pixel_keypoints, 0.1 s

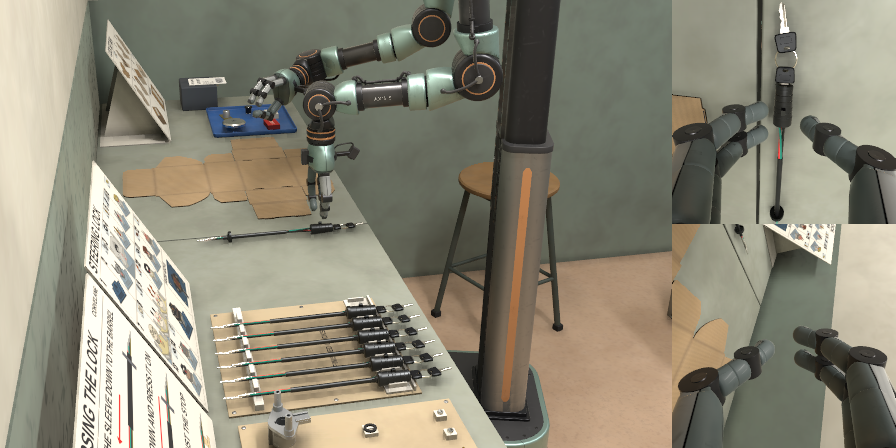R -186 -277 2099, -53 53 -66, 0 -79 -62, 16, tips 0 -17 145, 12 16 147, -12 16 147. L -32 -35 1898, 0 91 41, 25 40 -88, 27, tips 0 23 145, 12 -22 147, -12 -21 147. Base. Camera 804, 1 -91 -41

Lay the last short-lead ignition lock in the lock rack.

R450292500421332499421316501t500499500i500500500m500500500 L484396500487480502482470499t500500500i500501500m500501500 B500500500
